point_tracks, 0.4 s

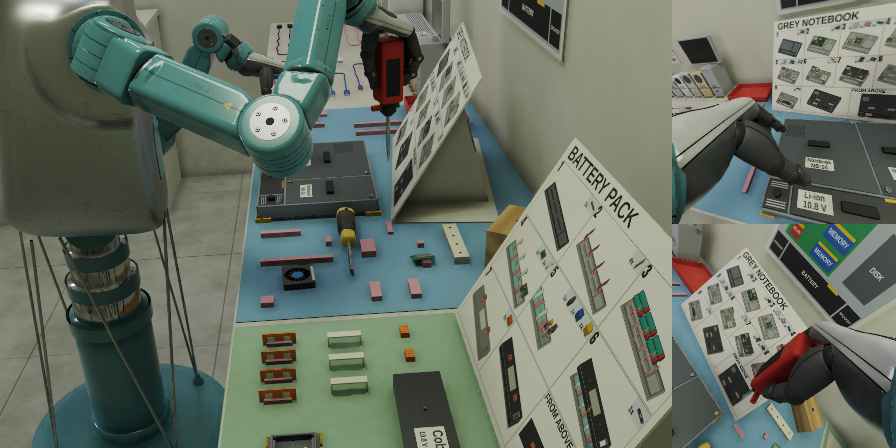R 96 -250 1297, 9 84 53, 92 -28 29, 35, tips 16 14 124, 21 64 126, 5 65 126. L -96 -237 1581, 34 94 -3, -83 29 -47, 51, tips 15 0 126, 16 -89 128, 6 -43 73. Base. Camera 624, -5 -89 -45
0: (387.3, 6.4, 1.233)
1: (376.4, 80.0, 1.289)
2: (405.5, 72.8, 1.305)
3: (0.016, 0.014, 0.124)
4: (0.021, 0.064, 0.126)
5: (0.005, 0.065, 0.126)
10: (269.5, 55.2, 1.585)
11: (274.1, 112.8, 1.565)
12: (303.4, 105.5, 1.598)
13: (0.015, 0.000, 0.126)
14: (0.016, -0.089, 0.128)
15: (0.006, -0.043, 0.073)
base: (0.000, 0.000, 0.000)

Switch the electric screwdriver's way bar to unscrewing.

0: (360.2, 8.0, 1.330)
1: (354.0, 76.2, 1.383)
2: (368.9, 69.7, 1.407)
3: (0.019, 0.057, 0.110)
4: (0.020, 0.035, 0.112)
5: (0.005, 0.048, 0.118)
10: (272.4, 64.9, 1.568)
11: (301.0, 102.5, 1.506)
12: (320.6, 95.3, 1.541)
13: (0.015, -0.017, 0.127)
14: (0.016, -0.079, 0.128)
15: (0.006, -0.043, 0.071)
